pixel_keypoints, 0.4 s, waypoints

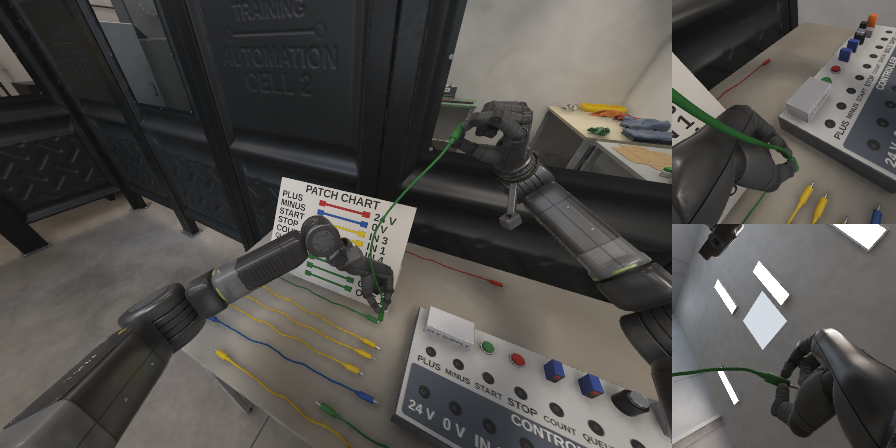R 193 -156 355, -95 -32 4, 3 -20 -98, 2, tips 17 34 107, 19 56 108, 7 45 62, -10 43 56, -22 42 51. L 102 186 508, 18 96 19, -89 25 -39, 0, tips 15 -38 124, 16 -56 125, 7 -44 66, -10 -41 60, -21 -40 54. Base. Head 0 34. Camera 1382, 0 -79 -61

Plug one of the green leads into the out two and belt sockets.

R702366513626336512632325526t501507496i501493495m500500500r500500500l500500500 L541533464543606500550601500t500495499i501504499m500500500r500501500l500500500 B500500500 E500500
